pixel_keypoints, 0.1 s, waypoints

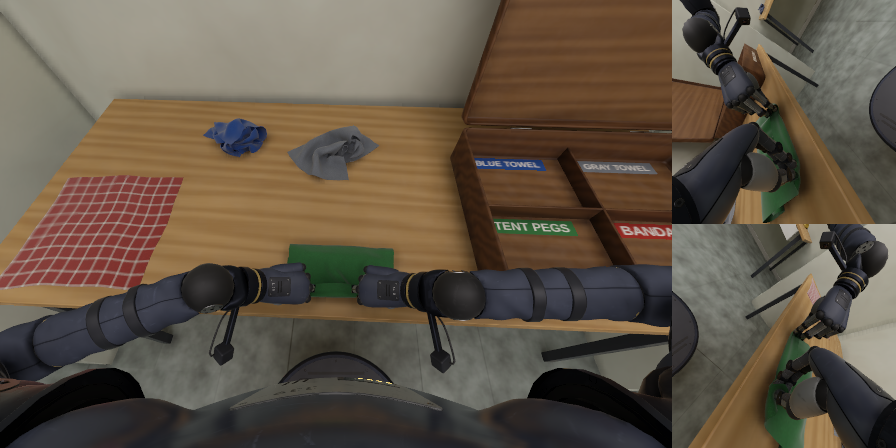R 78 150 600, 0 17 98, -100 -4 0, 0, tips 15 42 123, 23 55 125, 6 55 125, -10 43 56, -22 41 51. L -81 145 602, 4 17 98, -100 0 4, 0, tips 15 -37 126, 24 -47 125, 8 -50 127, -10 -43 56, -22 -42 51. Base. Head 0 58. Camera 620, 0 -53 -85

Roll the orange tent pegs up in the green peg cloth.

R545609497541602498532602498t500499500i500502500m500502500r500499502l501500501 L449604499t501493497i499498500m499500498r500501503l501501501 B500500499 E495500
